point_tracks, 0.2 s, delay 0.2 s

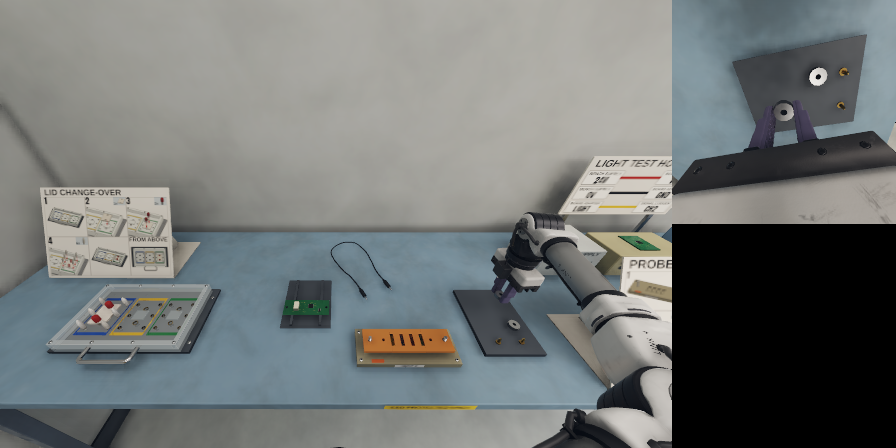R 453 192 653, 1 82 57, 5 57 -82, 25. Base. Camera 609, 0 -82 -57
0: (518.7, 260.8, 0.585)
1: (494.9, 286.3, 0.672)
2: (505.1, 299.6, 0.634)
base: (0.000, 0.000, 0.000)

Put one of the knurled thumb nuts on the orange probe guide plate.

0: (493.2, 266.5, 0.564)
1: (470.8, 294.4, 0.645)
2: (482.2, 303.7, 0.620)
